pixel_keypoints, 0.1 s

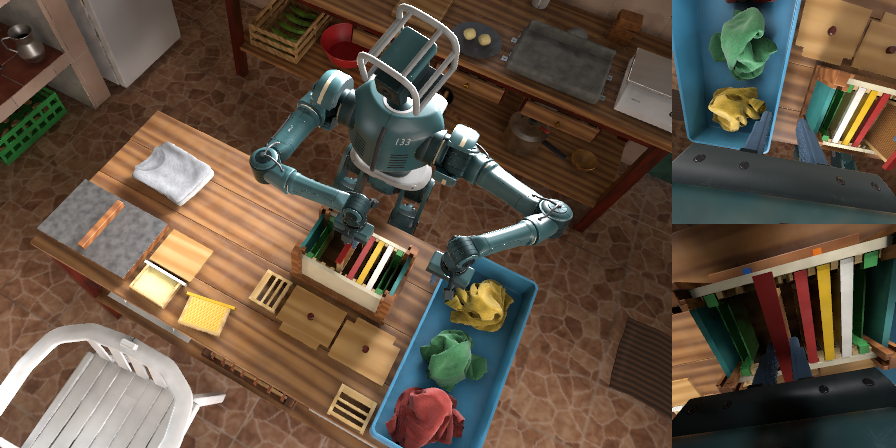R 45 56 1488, -5 48 87, 87 44 -19, 17. L 291 166 1352, -6 48 88, -87 -45 19, 36. Base. Camera 1548, 6 -48 -88

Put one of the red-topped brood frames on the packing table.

R518489477512516478518520480 L614562500 B500500500
